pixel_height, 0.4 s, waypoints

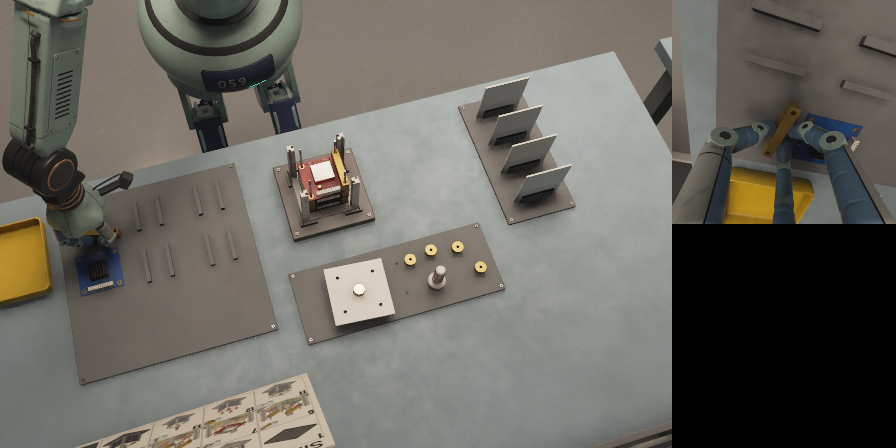R -413 1116 482, 0 100 0, 2 0 -100, 15, tips 0 -19 147, 10 7 147, -14 8 146. Base. Camera 1136, 0 91 41, 100 0 0

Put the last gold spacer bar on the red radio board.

R095232027500499500485t500512495i489492492m512492494 B500500500
